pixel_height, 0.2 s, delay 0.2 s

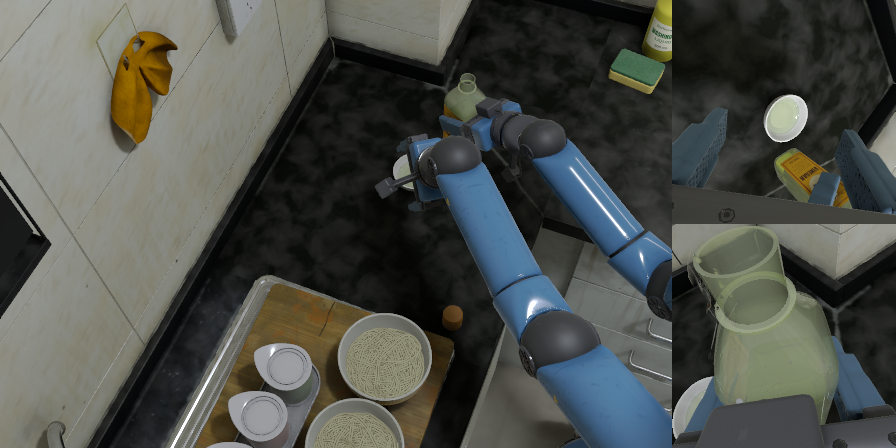R 154 1240 1000, -51 49 70, 81 -1 59, 66. L 52 1193 828, -25 84 48, -16 -52 84, 92. Camera 1358, -6 85 52, 100 7 0

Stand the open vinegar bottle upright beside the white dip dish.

R461112119500500500528 L411176165
